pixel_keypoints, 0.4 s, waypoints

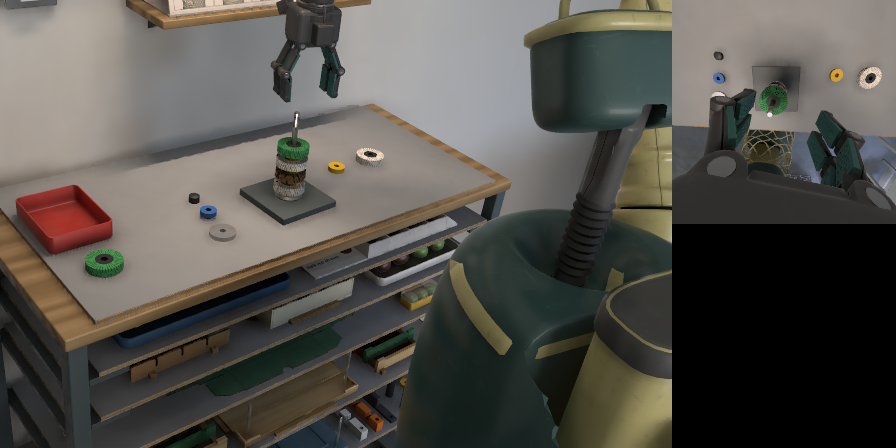R -53 -239 1391, -12 84 52, 88 -15 45, 78. Camera 756, 12 -85 -52

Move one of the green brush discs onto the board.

R467236503436336502486329502
